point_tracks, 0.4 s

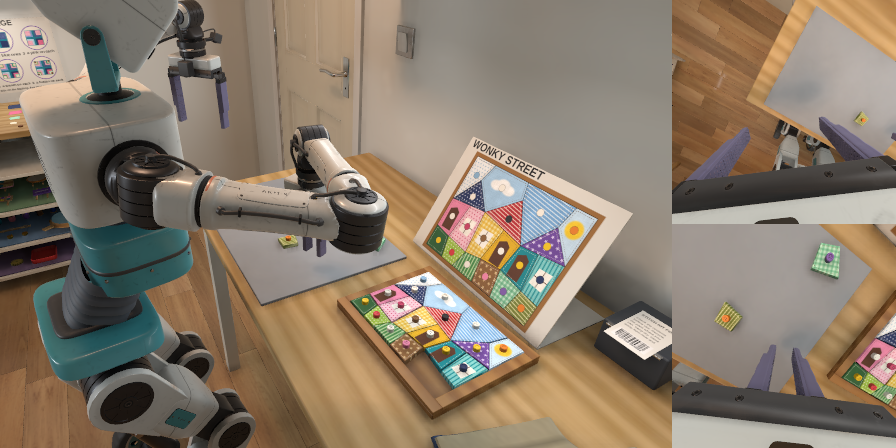R -50 54 1075, 0 86 51, 79 31 -52, 30. L -355 -279 1246, 0 85 52, 91 21 -34, 128. Base. Camera 1451, 0 -86 -52
0: (312.3, 200.4, 1.014)
1: (305.4, 242.9, 1.088)
2: (321.9, 250.1, 1.062)
10: (195.2, 72.8, 1.183)
11: (225.3, 122.4, 1.221)
12: (180.1, 115.0, 1.272)
base: (0.000, 0.000, 0.000)

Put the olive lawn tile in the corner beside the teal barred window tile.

0: (290.8, 185.5, 1.081)
1: (285.5, 226.2, 1.155)
2: (300.7, 232.8, 1.130)
10: (195.2, 72.9, 1.184)
11: (225.3, 122.5, 1.221)
12: (180.1, 115.1, 1.272)
